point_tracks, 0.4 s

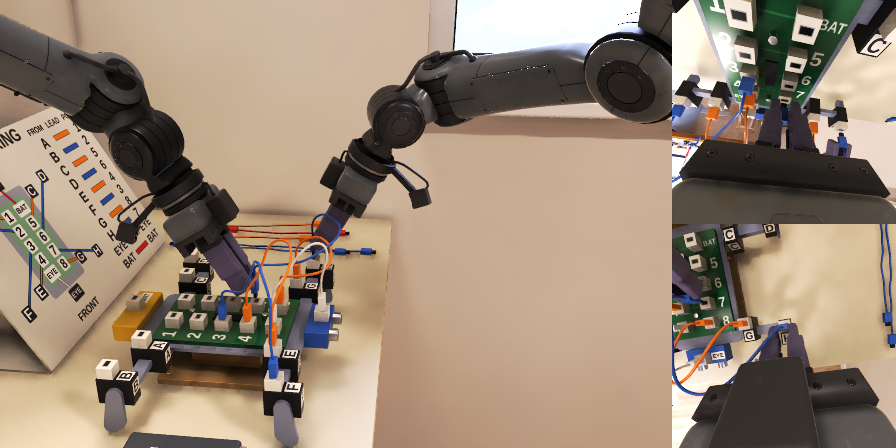R -19 22 949, -47 79 39, 11 -38 92, 13. L -121 72 850, 52 81 28, 11 -38 92, 13. Base. Camera 504, 0 -92 -38
0: (362.4, 170.0, 0.903)
1: (320.5, 242.6, 0.934)
2: (323.5, 233.5, 0.964)
10: (188.4, 203.3, 0.817)
11: (245.1, 272.9, 0.865)
12: (239.0, 284.6, 0.835)
base: (0.000, 0.000, 0.000)

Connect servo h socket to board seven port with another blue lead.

0: (362.2, 171.2, 0.904)
1: (321.1, 241.8, 0.942)
2: (322.9, 236.2, 0.960)
10: (189.4, 204.7, 0.817)
11: (244.8, 276.4, 0.860)
12: (241.1, 283.5, 0.841)
